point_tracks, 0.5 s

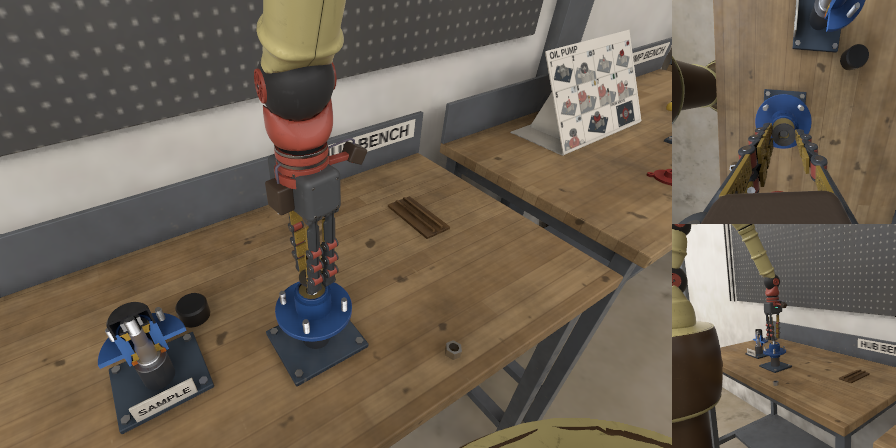R -37 65 595, 2 79 62, -62 -48 63, 36. Base. Camera 595, -2 -79 -62
0: (304.8, 200.7, 0.521)
1: (321.5, 277.4, 0.578)
2: (299.7, 256.8, 0.613)
base: (0.000, 0.000, 0.000)

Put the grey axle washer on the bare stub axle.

0: (305.0, 208.4, 0.529)
1: (319.4, 281.3, 0.589)
2: (302.0, 264.5, 0.617)
